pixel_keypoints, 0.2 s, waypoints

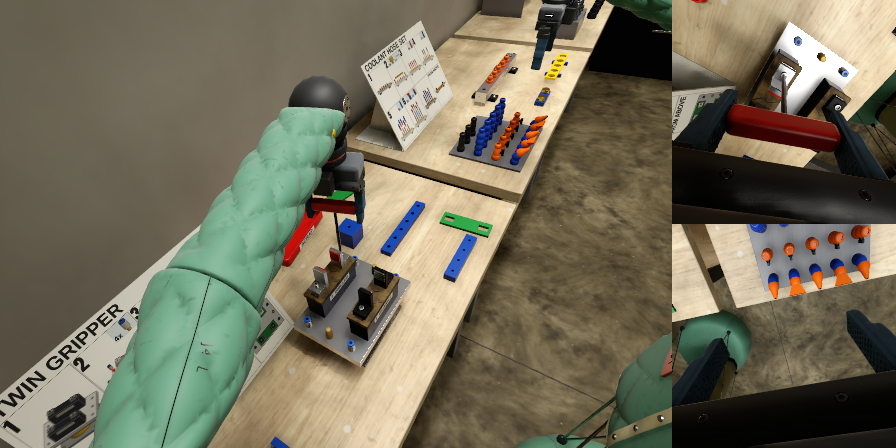R 515 -422 956, 11 71 69, 54 -63 56, 110. L -2 -20 700, 11 71 69, 96 11 -26, 83. Base. Camera 738, -11 -71 -70

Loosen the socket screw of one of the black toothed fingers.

R718167500 L491401498519474523477489475 B500500500
